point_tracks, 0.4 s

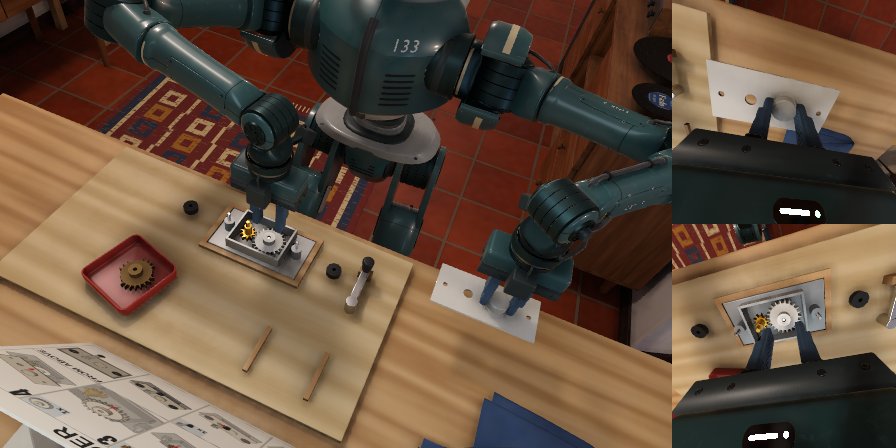R -112 -7 834, -11 63 77, 91 37 -17, 31. L 246 116 753, -11 63 77, 92 36 -17, 30. Base. Camera 737, 11 -63 -77
0: (268.6, 167.3, 0.742)
1: (254.6, 213.1, 0.838)
2: (281.9, 224.5, 0.829)
10: (530.9, 253.5, 0.661)
11: (514.6, 306.7, 0.749)
12: (482.2, 293.7, 0.758)
base: (0.000, 0.000, 0.000)

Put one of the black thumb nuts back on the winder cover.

0: (252.8, 144.7, 0.726)
1: (240.1, 194.5, 0.822)
2: (268.3, 205.0, 0.814)
10: (531.0, 253.4, 0.661)
11: (504.8, 302.7, 0.752)
12: (491.9, 297.5, 0.755)
